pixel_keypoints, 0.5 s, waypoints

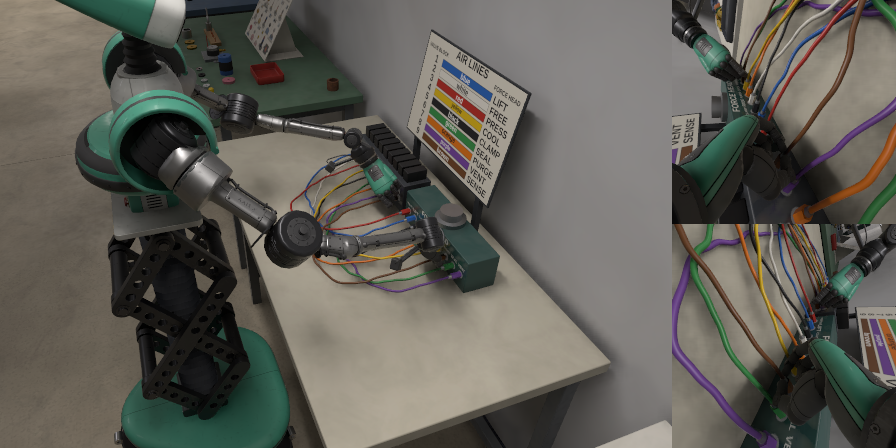R 260 94 1420, 52 59 62, -37 -50 78, 0, tips 19 35 106, 20 55 108, 7 45 63, -10 43 56, -22 42 51. L 160 -70 1636, 46 48 75, -33 -69 65, 0, tips 19 -36 106, 20 -56 109, 6 -45 63, -10 -43 56, -22 -42 51. Base. Camera 982, 0 -79 -61

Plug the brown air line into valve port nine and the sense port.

R584512502604554504602549499t500508496i501492495m500500500r500500500l500500500 L539430504555456505558466501t499491496i501509495m500500501r500500500l500500500 B499500500
